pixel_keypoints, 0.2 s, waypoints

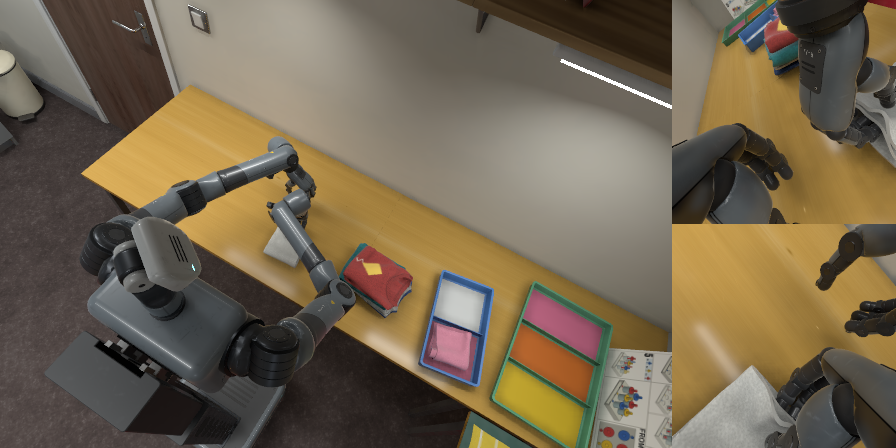R -164 33 1409, -22 82 52, 16 -50 85, 18, tips 17 29 124, 25 64 124, 6 64 124, -14 64 121. L -146 -111 1448, -25 45 86, -91 -41 -5, 44, tips 16 -17 124, 26 -77 125, 6 -77 124, -15 -77 121. Base. Camera 2115, 11 -50 -86

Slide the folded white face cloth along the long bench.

R465460497458506495461496501t500495500i500505500m500505500r500506500 L466429500452449500470461500t500499500i500500500m500500500r500500500 B500500500
